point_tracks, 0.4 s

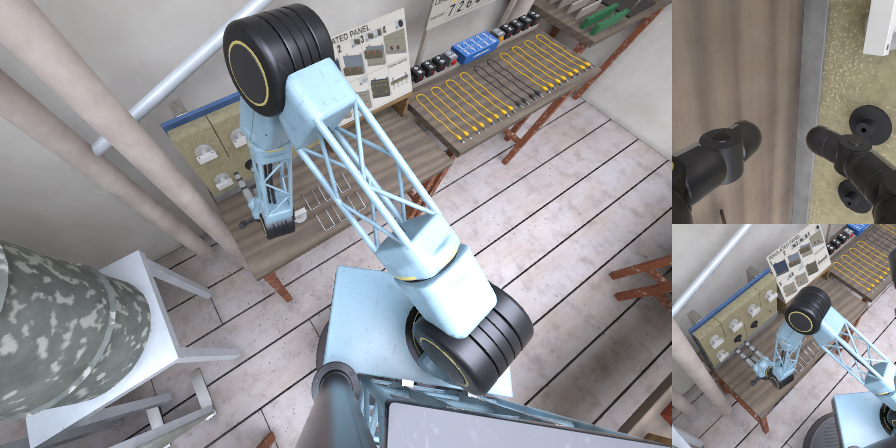R -276 -82 1024, -40 -28 87, -34 -84 -43, 32, tips 0 -29 176, 30 119 162, 0 27 178, -30 119 162. Base. Camera 1016, 0 -42 -91
0: (266.0, 208.3, 0.920)
1: (263.1, 206.6, 1.035)
2: (256.6, 194.3, 1.013)
3: (0.000, -0.029, 0.176)
4: (0.030, 0.119, 0.162)
5: (0.000, 0.027, 0.178)
6: (-0.030, 0.119, 0.162)
base: (0.000, 0.000, 0.000)

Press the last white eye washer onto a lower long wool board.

0: (274.5, 199.2, 0.910)
1: (275.9, 207.7, 1.029)
2: (269.3, 194.8, 1.022)
3: (0.000, -0.028, 0.176)
4: (0.030, 0.124, 0.156)
5: (0.000, 0.027, 0.179)
6: (-0.030, 0.124, 0.157)
